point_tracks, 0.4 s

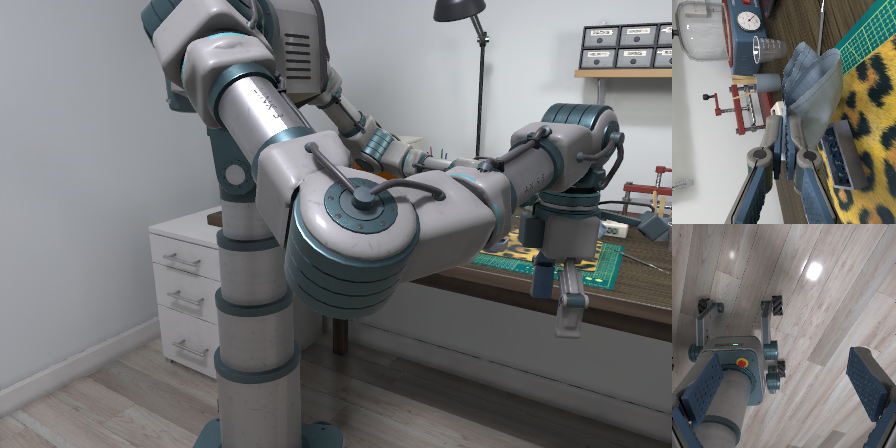R 265 112 610, 0 96 29, -12 28 -95, 96. L 525 -29 1102, 91 29 30, -35 92 18, 2. Base. Camera 1151, 0 -96 -29
0: (564.2, 220.4, 0.575)
1: (538.9, 294.6, 0.665)
2: (566.4, 338.6, 0.555)
10: (529.5, 193.2, 1.066)
11: (570.4, 214.6, 1.104)
12: (574.8, 205.4, 1.100)
base: (0.000, 0.000, 0.000)

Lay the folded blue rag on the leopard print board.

0: (563.7, 220.2, 0.575)
1: (538.5, 294.4, 0.665)
2: (566.0, 338.4, 0.554)
10: (510.2, 204.3, 1.063)
11: (549.6, 229.0, 1.102)
12: (554.2, 220.9, 1.099)
